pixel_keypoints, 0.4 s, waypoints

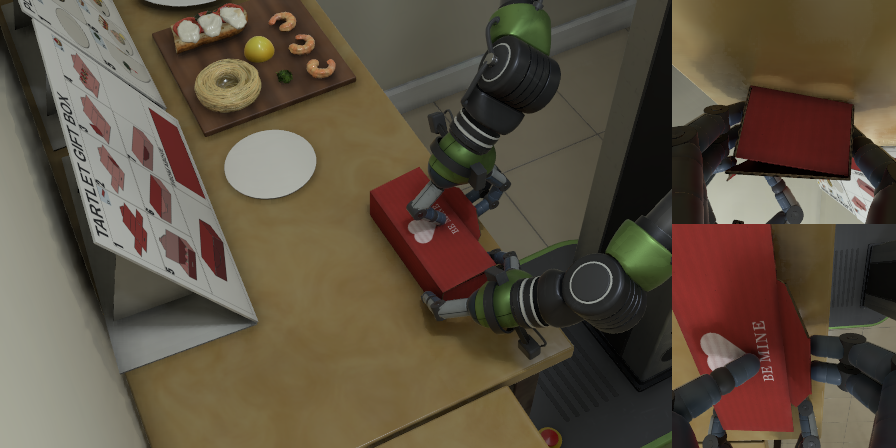R 165 -11 1213, 5 62 78, 89 -38 25, 36, tips 0 -27 129, 12 25 131, -12 26 131. L 173 75 1186, -29 -16 94, -87 45 -19, 75, tips 0 55 145, 12 -35 148, -12 -39 149. Base. Camera 1014, -7 -62 -78

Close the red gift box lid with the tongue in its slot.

R627396502605497503643470502t500498501i500499499m500500500 L669612501602601502653561499t500479500i500528494m500502500 B500500500
